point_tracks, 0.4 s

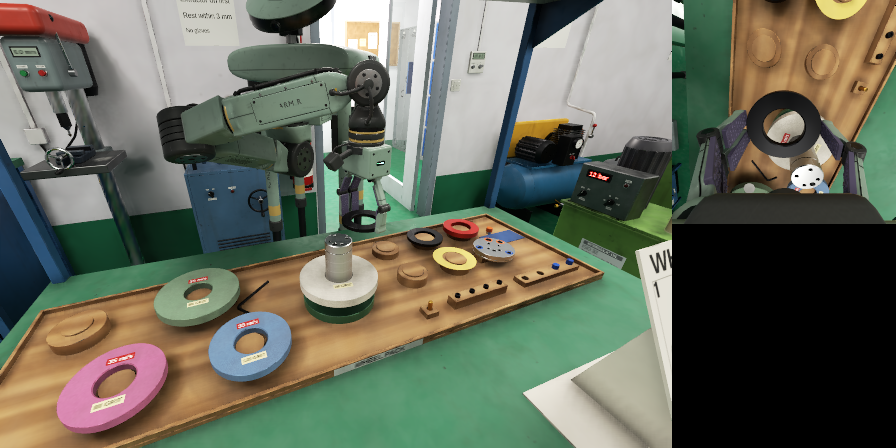R 56 -14 613, 1 89 46, 55 37 -75, 89. Base. Camera 418, -1 -89 -45
0: (364.6, 157.3, 0.558)
1: (347.0, 207.1, 0.653)
2: (380.7, 226.5, 0.572)
base: (0.000, 0.000, 0.000)

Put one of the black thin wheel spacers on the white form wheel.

0: (340.1, 154.2, 0.490)
1: (325.7, 211.3, 0.582)
2: (357.2, 231.8, 0.507)
